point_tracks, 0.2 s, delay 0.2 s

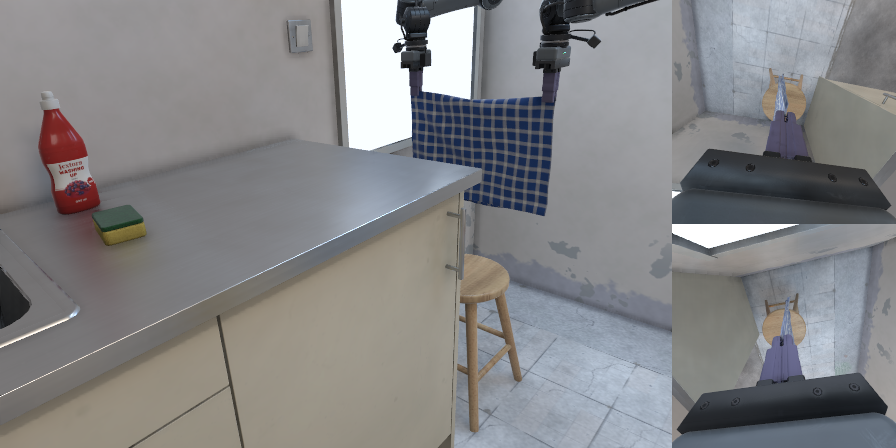R 253 -420 1498, 6 93 37, 71 -30 64, 3. L 550 -327 1218, 6 93 37, -70 30 -65, 3. Base. Camera 1203, -7 -92 -38
0: (415.2, 50.3, 1.453)
1: (412.8, 90.9, 1.491)
2: (417.1, 90.1, 1.505)
10: (553.5, 46.8, 1.175)
11: (546.4, 96.9, 1.211)
12: (550.0, 95.8, 1.226)
base: (0.000, 0.000, 0.000)

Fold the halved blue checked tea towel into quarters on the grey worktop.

0: (416.1, 51.5, 1.457)
1: (413.5, 92.1, 1.494)
2: (418.4, 91.1, 1.511)
10: (553.9, 48.3, 1.179)
11: (546.9, 98.3, 1.215)
12: (551.0, 96.9, 1.232)
